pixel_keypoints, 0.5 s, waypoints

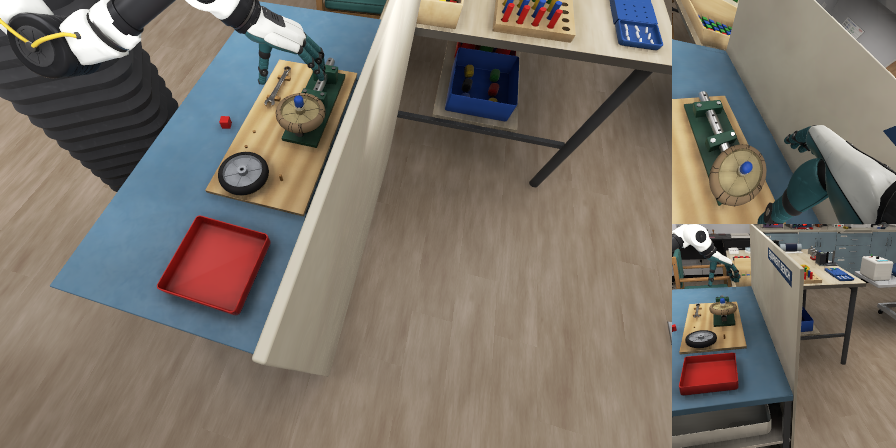R -95 -313 636, 2 45 89, 97 -24 10, 96, tips 15 -12 123, 21 106 124, 4 106 125, -13 107 122, -28 104 102. Base. Camera 647, -2 -45 -89

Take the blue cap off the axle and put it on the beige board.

R443182499426282500480267499 B513517500
